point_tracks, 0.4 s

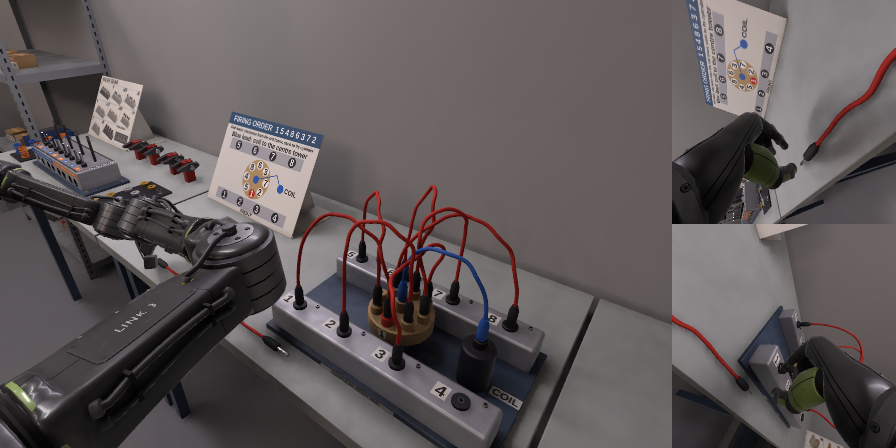R -163 124 754, 50 86 6, 61 -41 68, 13, tips 15 27 124, 15 66 125, 6 43 74, -10 40 66, -21 39 59. L -448 59 1002, -45 49 75, -65 39 -65, 13, tips 15 -27 124, 16 -66 126, 6 -43 74, -10 -40 66, -21 -39 60. Base. Camera 602, -2 -86 -50
0: (215.5, 234.2, 0.746)
1: (242.0, 293.3, 0.743)
2: (255.2, 284.2, 0.765)
3: (0.015, 0.027, 0.124)
4: (0.015, 0.066, 0.125)
5: (0.006, 0.043, 0.074)
6: (-0.010, 0.040, 0.066)
7: (-0.021, 0.039, 0.059)
10: (163.1, 223.2, 0.912)
11: (150.9, 249.2, 0.992)
12: (163.1, 243.7, 1.013)
13: (0.015, -0.027, 0.124)
14: (0.016, -0.066, 0.126)
15: (0.006, -0.043, 0.074)
16: (-0.010, -0.040, 0.066)
17: (-0.021, -0.039, 0.060)
base: (0.000, 0.000, 0.000)

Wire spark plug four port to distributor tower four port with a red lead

0: (216.1, 235.1, 0.746)
1: (242.8, 294.2, 0.742)
2: (255.8, 285.2, 0.764)
10: (163.8, 223.1, 0.912)
11: (151.6, 249.2, 0.991)
12: (163.7, 243.6, 1.012)
14: (0.015, -0.067, 0.125)
